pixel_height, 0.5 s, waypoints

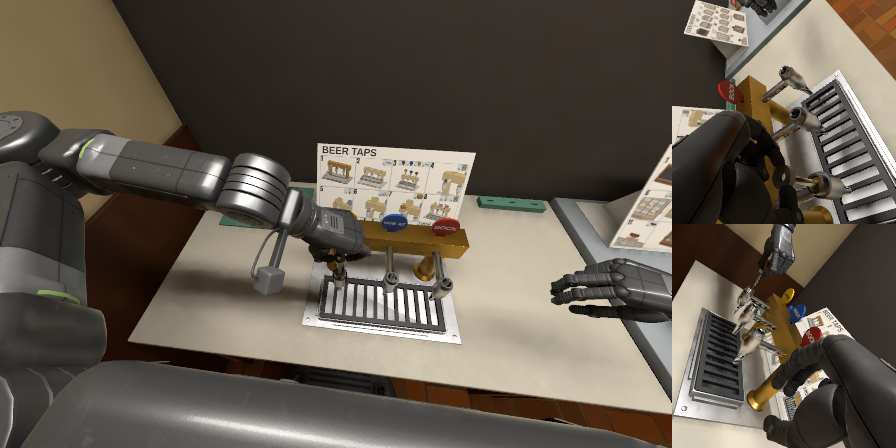R 412 401 128, -36 91 18, -82 -40 41, 26, tips 15 26 124, 24 67 126, 7 68 126, -10 40 66, -21 39 60. L 6 387 207, -1 99 12, -100 0 -5, 10, tips 17 -28 107, 18 -63 108, 6 -44 68, -10 -42 60, -22 -40 54. Base. Head 7 52. Camera 623, 0 80 60, 100 0 0

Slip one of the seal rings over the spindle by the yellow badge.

R569301222500500500501t500499500i500499500m500500500r500500500l500500500 L339259233501500501498t500499499i500503499m500500499r500500499l500500500 B500500500 E499500
